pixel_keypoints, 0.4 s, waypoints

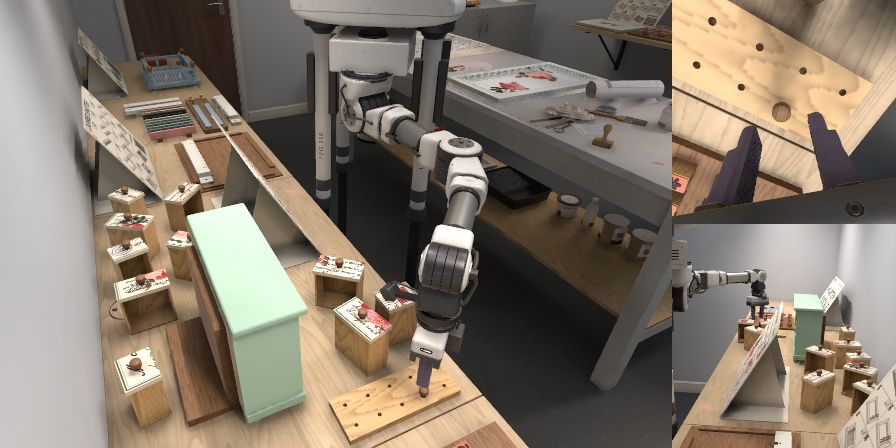R 155 248 783, -1 83 56, 39 -51 77, 38. Base. Camera 718, 0 -83 -55

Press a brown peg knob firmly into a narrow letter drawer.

R596658518584752513592710517 B500500500
